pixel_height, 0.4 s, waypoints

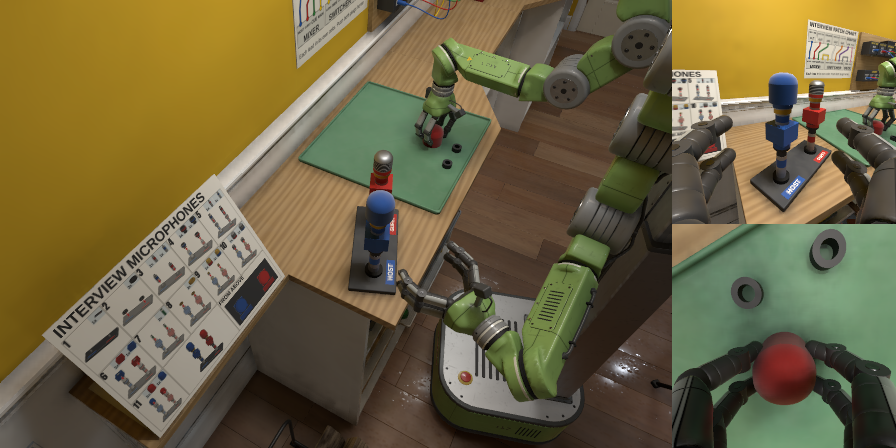R 295 911 1136, 0 100 0, -80 0 -59, 39, tips 19 -27 146, 18 28 146, -18 28 146, -18 -28 146. L 177 741 530, -55 0 84, 84 0 55, 100, tips 19 58 147, 18 -58 146, -18 -58 147, -18 58 147. Base. Camera 946, 0 76 65, 100 0 0

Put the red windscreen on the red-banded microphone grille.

R433132042501499501485t500516494i500474490m500475491r500527491 L427266205500501500501t500500500i500500500m500499500r500500500 B500500500
